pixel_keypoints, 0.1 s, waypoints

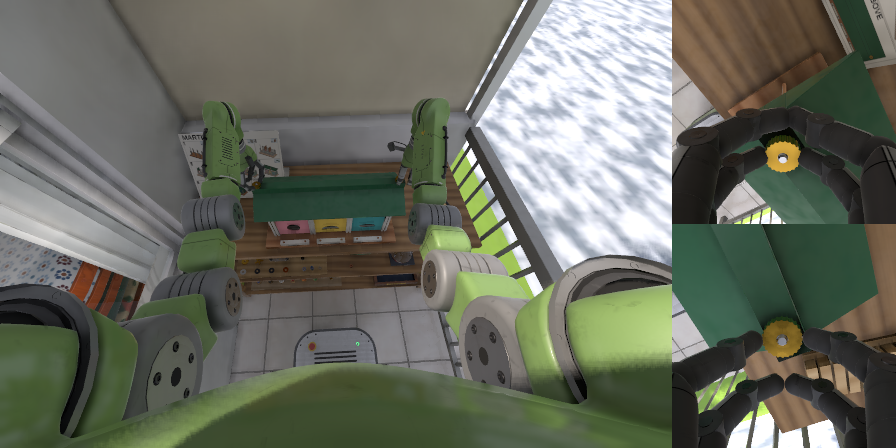R 252 -166 817, -1 50 87, 32 -82 47, 29, tips 17 -23 147, 18 22 146, -18 8 141, -18 -8 142. L -304 -154 812, 0 51 86, 51 -74 44, 0, tips 19 8 142, 18 -3 140, -18 -20 146, -18 19 146. Base. Camera 892, 0 -50 -87

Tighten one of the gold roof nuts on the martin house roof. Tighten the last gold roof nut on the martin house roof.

R578392503568439499568421507t501495500i500506500m500519504r500481504 L404397499418433499414438499t500490494i500514492m500532483r500468483 B500500500
